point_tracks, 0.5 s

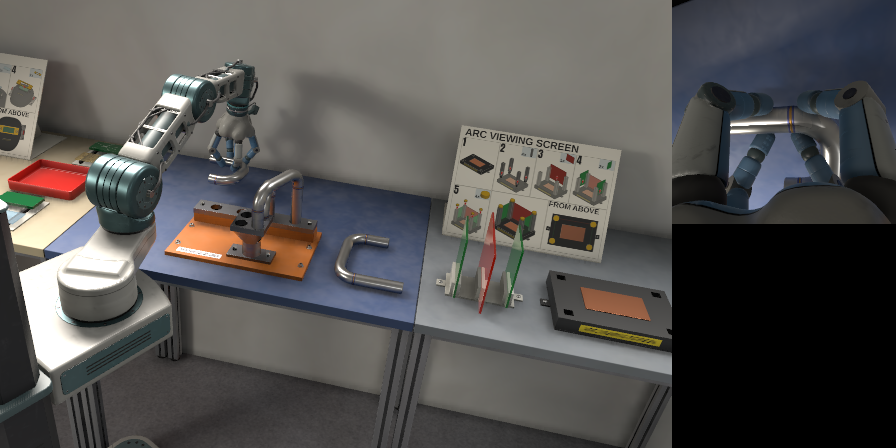R -300 -180 1768, -18 81 57, 32 59 -74, 34, tips 0 -28 156, 32 0 157, 0 24 156, -28 0 156. Base. Camera 1695, 9 -86 -50
0: (235.0, 123.8, 1.700)
1: (229.8, 156.3, 1.788)
2: (233.4, 165.8, 1.748)
3: (0.000, -0.028, 0.156)
4: (0.032, 0.000, 0.157)
5: (0.000, 0.024, 0.156)
6: (-0.028, 0.000, 0.156)
base: (0.000, 0.000, 0.000)

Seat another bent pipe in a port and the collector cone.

0: (234.9, 122.0, 1.697)
1: (230.0, 156.0, 1.779)
2: (232.7, 162.9, 1.750)
3: (0.000, -0.004, 0.144)
4: (-0.006, 0.000, 0.135)
5: (0.000, -0.008, 0.135)
6: (0.006, 0.000, 0.136)
